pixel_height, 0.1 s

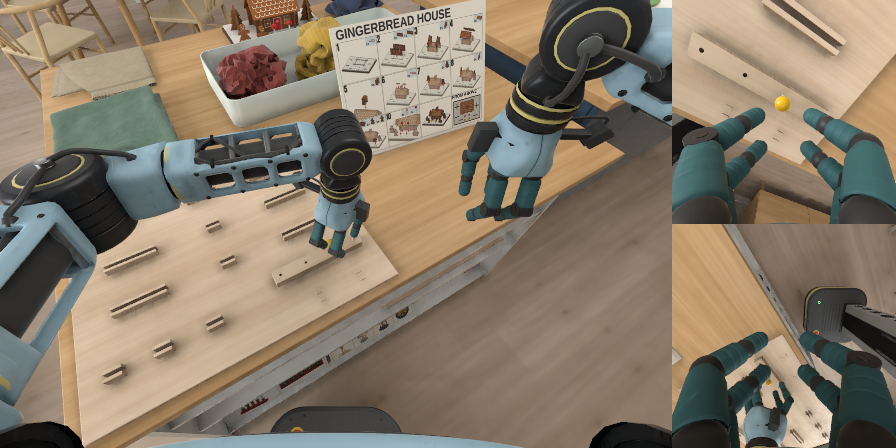R 202 334 272, -1 100 0, 0 0 -100, 28, tips 19 -22 131, 19 22 131, -19 22 131, -19 -22 131. L 6 490 310, 0 100 0, 51 0 86, 34, tips 18 25 131, 19 -25 131, -19 -25 131, -19 25 131. Base. Head 0 55. Camera 581, 0 82 57, 100 0 0

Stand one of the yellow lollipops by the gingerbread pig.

R482199247500500500499t500500500i500501500m500499499r500500500 L338243069501500500493t500499500i500502500m500503500r500498500 B500500500
